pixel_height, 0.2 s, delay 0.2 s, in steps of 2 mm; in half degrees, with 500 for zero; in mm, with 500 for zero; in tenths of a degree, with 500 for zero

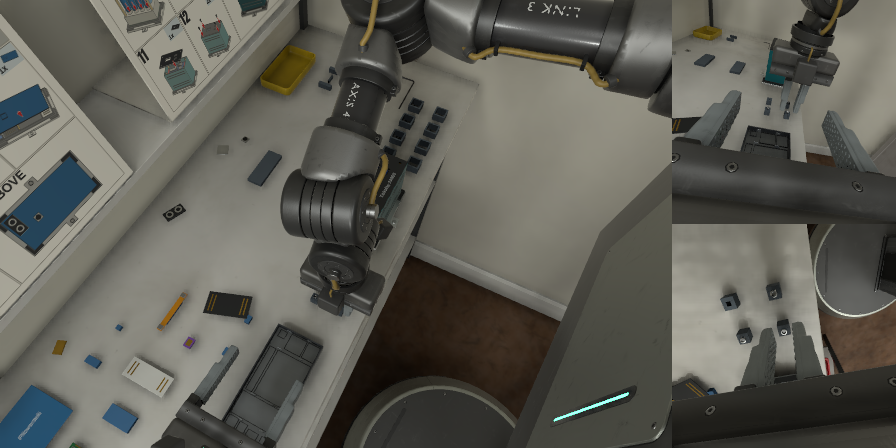R 23 700 268, 1 100 1, 89 0 -45, 18. L -79 602 137, 45 14 88, 89 0 -46, 84. Base. Camera 1585, 2 86 51, 100 -2 0

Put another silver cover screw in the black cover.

R339304441499500500497 L261373492 B500500500
